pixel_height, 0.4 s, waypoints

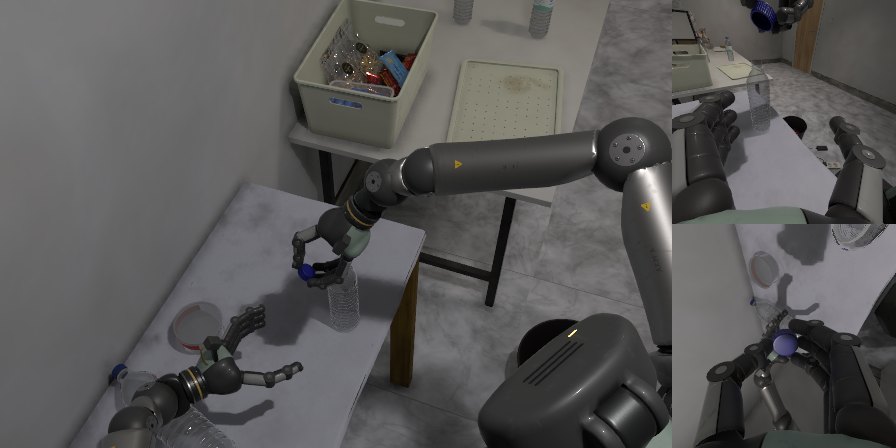R -104 988 720, -60 79 -12, 78 55 -29, 26, tips 0 -21 145, 23 14 145, 0 23 147, -23 14 145. L -174 1093 633, 82 13 56, 56 2 -83, 110, tips 0 64 145, 23 -63 147, 0 -63 147, -23 -62 147. Camera 1296, -4 77 64, 100 6 0

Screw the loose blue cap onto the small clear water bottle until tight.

R323253301549428475485t500504499i500501501m500489497r500501500 L304333186505468495499t500500500i500500500m500500500r500501500
